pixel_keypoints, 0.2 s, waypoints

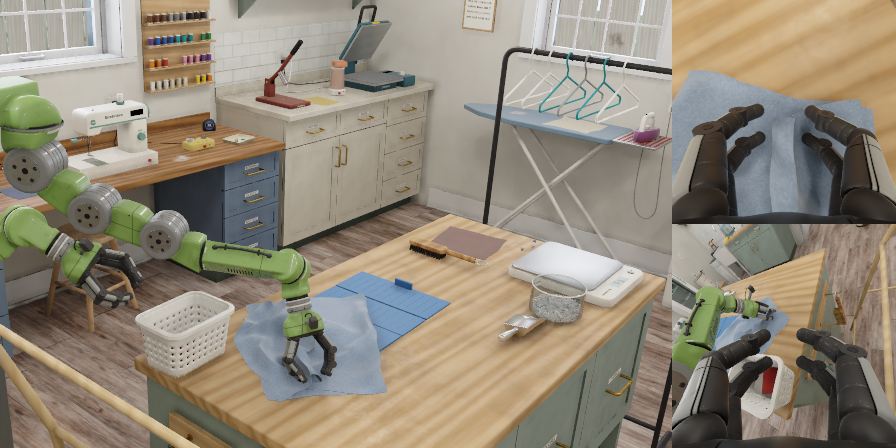R -437 138 1652, 82 54 20, -33 73 -59, 28, tips 19 -22 146, 18 22 147, -18 22 147, -18 -22 147. L -53 349 1829, 22 98 -2, -92 20 -35, 45, tips 18 30 147, 18 -30 147, -18 -30 147, -18 30 147. Camera 1924, 5 -93 -36

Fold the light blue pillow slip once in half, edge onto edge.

R245551500301581501288611499t500500500i500500500m500500500r500500500 L466646500466725501487716499t500495500i500505500m500505500r500495500
